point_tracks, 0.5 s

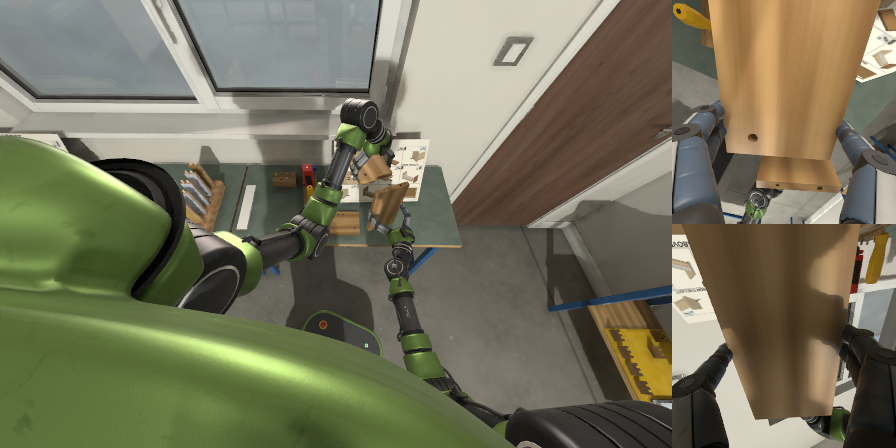R 191 -50 842, -33 -83 45, -94 29 -16, 113, tips 0 -64 146, 12 66 147, -12 66 147. L 125 -189 776, 0 47 88, 94 -29 16, 113, tips 0 64 146, 12 -66 147, -12 -66 147. Base. Camera 955, 0 -47 -88
0: (400.6, 236.9, 0.788)
1: (401.7, 204.6, 0.852)
2: (369.5, 214.6, 0.832)
3: (0.000, -0.064, 0.146)
4: (0.012, 0.066, 0.147)
5: (-0.012, 0.066, 0.147)
10: (376.9, 140.7, 0.671)
11: (388.4, 163.6, 0.787)
12: (353.2, 173.2, 0.766)
13: (0.000, 0.064, 0.146)
14: (0.012, -0.066, 0.147)
15: (-0.012, -0.066, 0.147)
base: (0.000, 0.000, 0.000)

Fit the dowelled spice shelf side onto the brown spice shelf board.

0: (401.9, 228.2, 0.887)
1: (401.2, 200.3, 0.950)
2: (375.7, 208.2, 0.932)
3: (0.000, -0.017, 0.144)
4: (0.012, 0.026, 0.148)
5: (-0.012, 0.025, 0.148)
10: (406.4, 141.0, 0.678)
11: (411.6, 164.2, 0.793)
12: (381.1, 172.5, 0.774)
13: (0.000, 0.018, 0.145)
14: (0.012, -0.026, 0.148)
15: (-0.012, -0.024, 0.149)
